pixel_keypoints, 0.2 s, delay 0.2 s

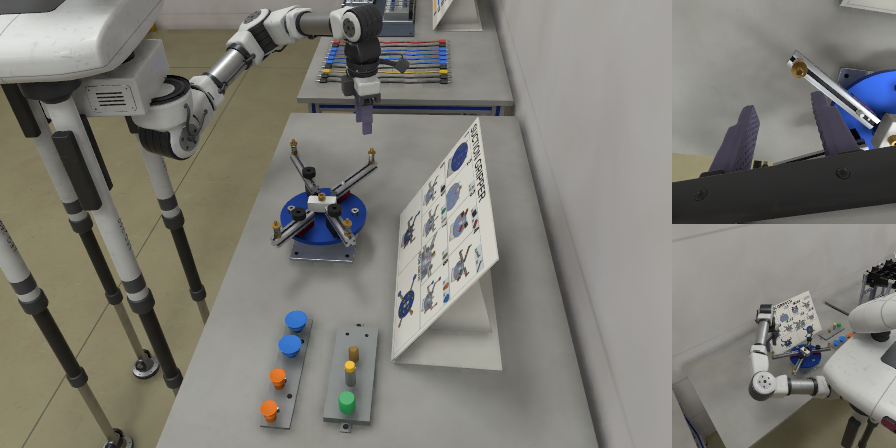R 63 -229 1243, 5 77 63, 22 61 -76, 48. Base. Camera 820, -5 -77 -63

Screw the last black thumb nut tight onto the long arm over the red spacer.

R562269528556331526566351527 B500500500
